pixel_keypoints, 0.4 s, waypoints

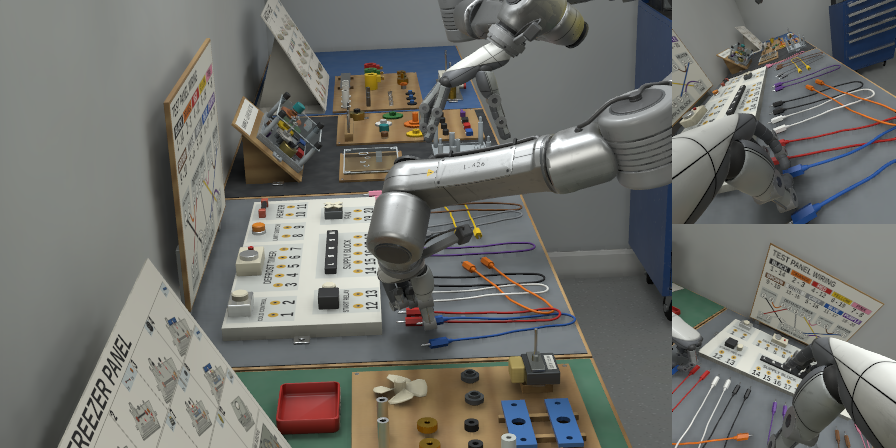R 212 -148 1819, 3 98 18, -99 1 13, 104, tips 9 -10 133, 25 112 135, 6 113 135, -11 113 131. L 134 146 1663, 30 87 38, 23 32 -92, 0, tips 18 -39 123, 23 -60 124, 7 -48 70, -11 -46 62. Base. Camera 734, -5 -94 -34

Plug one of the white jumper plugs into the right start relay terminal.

R628252501t500500500i500500500m500500500r500500500 L575519526599627522597618522t501490496i498509495m500499498r500499499
